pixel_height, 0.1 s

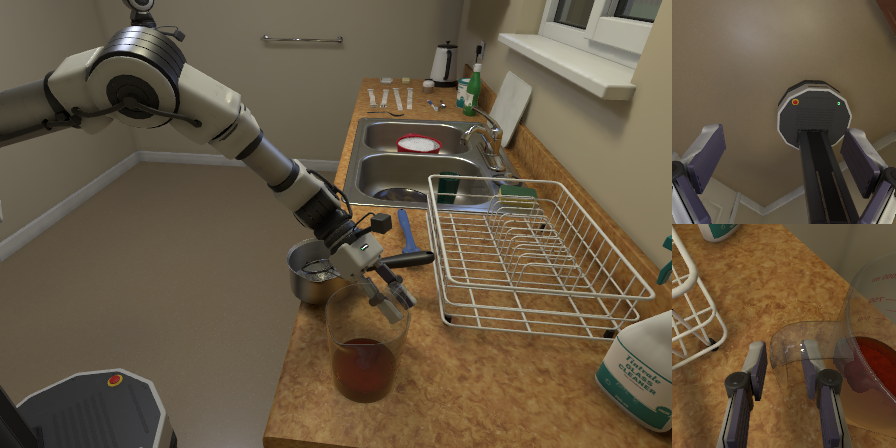R 106 451 466, 63 57 -52, -62 -2 -78, 31. L -521 257 1180, 0 100 0, 62 0 -78, 96. Camera 537, 0 53 85, 100 -1 0

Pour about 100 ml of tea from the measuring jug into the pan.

R401309082500500500500 L156082281500500500500
